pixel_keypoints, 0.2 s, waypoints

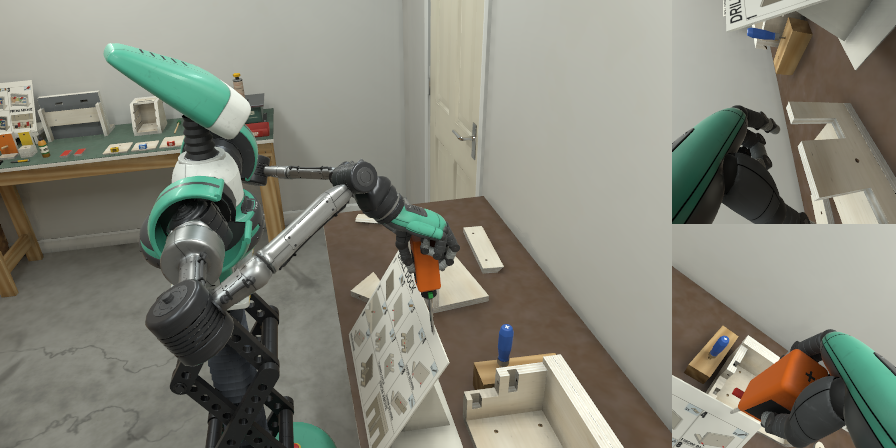R 163 70 970, 17 87 47, 98 -19 0, 36, tips 16 19 125, 24 70 126, 6 70 125, -10 43 56, -22 42 51. L 174 15 1552, 67 54 51, -35 -38 86, 72, tips 16 12 123, 16 -106 123, 6 -44 75, -10 -40 66, -21 -39 60. Base. Camera 971, -8 -88 -48

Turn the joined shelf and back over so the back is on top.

R570478510567569510589562510t503536488i498481495m499482493r500499501l500500500 L537485504560509499570529504t499501500i500500500m500500500r500501500l500500500 B500500500
